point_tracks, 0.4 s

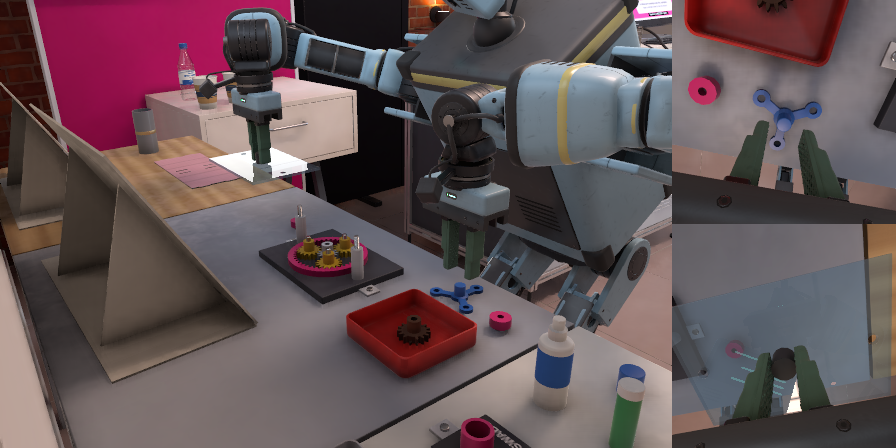R -142 -130 1078, 4 92 38, -56 -29 78, 21. L 173 56 789, 4 92 38, -56 -29 77, 30. Base. Camera 413, -4 -92 -38
0: (253.9, 90.0, 1.033)
1: (265.0, 156.5, 1.062)
2: (255.2, 152.1, 1.094)
10: (464.2, 180.9, 0.743)
11: (447.4, 257.3, 0.808)
12: (473.8, 269.9, 0.770)
base: (0.000, 0.000, 0.000)

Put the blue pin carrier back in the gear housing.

0: (253.9, 89.7, 1.032)
1: (263.6, 155.6, 1.066)
2: (256.5, 152.4, 1.089)
10: (463.8, 190.0, 0.747)
11: (447.1, 265.3, 0.812)
12: (473.3, 278.2, 0.774)
